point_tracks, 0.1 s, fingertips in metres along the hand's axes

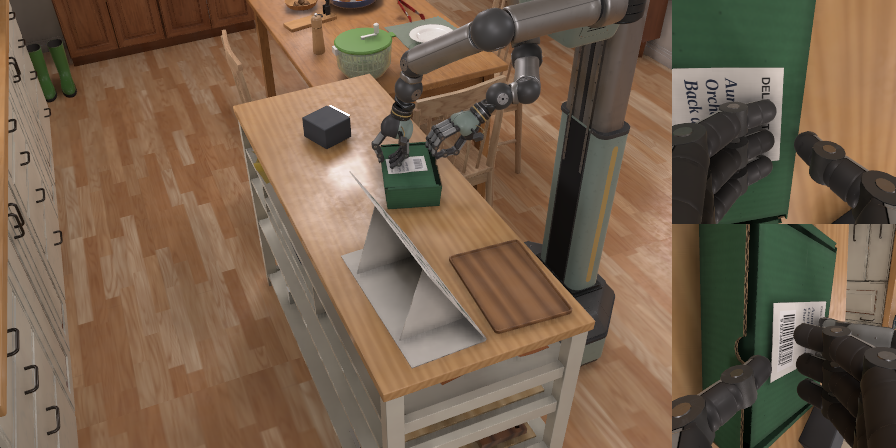R 292 -214 2063, -74 64 23, -62 -50 -61, 17, tips 0 -18 145, 23 16 146, 0 16 147, -23 16 147. L 151 -192 2080, -20 76 61, -98 -14 -15, 14, tips 0 17 145, 23 -15 146, 0 -15 146, -23 -15 146. Base. Camera 1259, -7 -78 -63
0: (467.4, 122.0, 2.036)
1: (438.7, 153.1, 2.075)
2: (431.9, 146.0, 2.052)
3 thumb: (0.000, -0.018, 0.145)
4 index: (0.023, 0.016, 0.146)
5 middle: (0.000, 0.016, 0.147)
6 ring: (-0.023, 0.016, 0.147)
10: (397.0, 122.7, 2.007)
11: (380.9, 156.7, 2.077)
12: (391.9, 158.5, 2.082)
13 thumb: (0.000, 0.017, 0.145)
14 index: (0.023, -0.015, 0.146)
15 middle: (0.000, -0.015, 0.146)
16 ring: (-0.023, -0.015, 0.146)
base: (0.000, 0.000, 0.000)

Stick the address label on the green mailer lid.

0: (468.1, 112.0, 2.055)
1: (441.7, 145.2, 2.096)
2: (432.5, 135.8, 2.064)
3 thumb: (0.000, -0.026, 0.145)
4 index: (0.023, 0.025, 0.146)
5 middle: (0.000, 0.025, 0.147)
6 ring: (-0.023, 0.025, 0.147)
10: (403.0, 124.5, 2.010)
11: (385.7, 158.2, 2.080)
12: (399.4, 160.3, 2.086)
13 thumb: (0.000, 0.016, 0.145)
14 index: (0.023, -0.023, 0.149)
15 middle: (0.000, -0.022, 0.148)
16 ring: (-0.023, -0.022, 0.149)
